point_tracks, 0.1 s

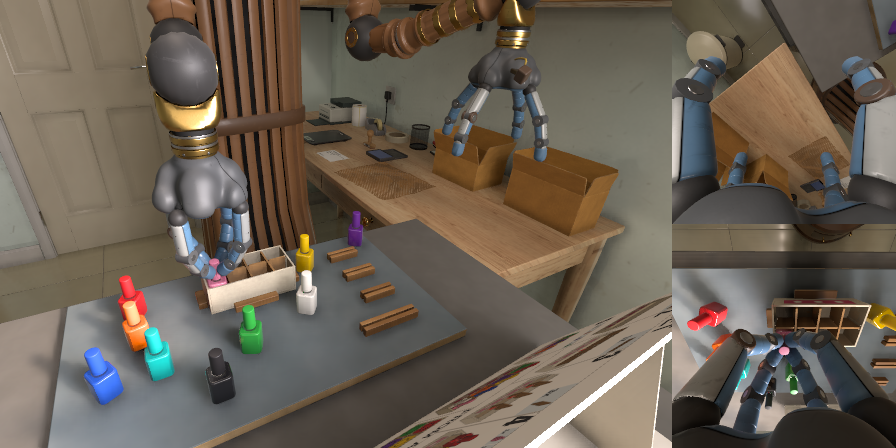R -191 61 590, -3 87 49, 95 17 -25, 11, tips 0 -15 178, 15 0 179, 0 15 179, -15 0 179. L 329 -181 807, -3 88 48, -79 28 -55, 195, tips 0 110 179, 110 0 179, 0 -110 179, -110 0 179. Camera 445, 2 -87 -49
0: (201.9, 192.1, 0.531)
1: (204.4, 260.1, 0.593)
2: (221.5, 263.9, 0.586)
3: (0.000, -0.015, 0.178)
4: (0.015, 0.000, 0.179)
5: (0.000, 0.015, 0.179)
6: (-0.015, 0.000, 0.179)
10: (502.1, 79.1, 0.749)
11: (457.9, 146.8, 0.748)
12: (515.3, 131.2, 0.865)
13: (0.000, 0.110, 0.179)
14: (0.110, 0.000, 0.179)
15: (0.000, -0.110, 0.179)
16: (-0.110, 0.000, 0.179)

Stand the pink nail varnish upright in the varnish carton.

0: (202.5, 195.2, 0.533)
1: (207.8, 263.3, 0.594)
2: (219.0, 265.8, 0.589)
3: (0.000, -0.005, 0.173)
4: (0.000, 0.001, 0.170)
5: (0.000, 0.000, 0.170)
6: (-0.001, -0.001, 0.171)
10: (502.2, 79.1, 0.749)
11: (458.0, 146.9, 0.748)
12: (515.3, 131.3, 0.865)
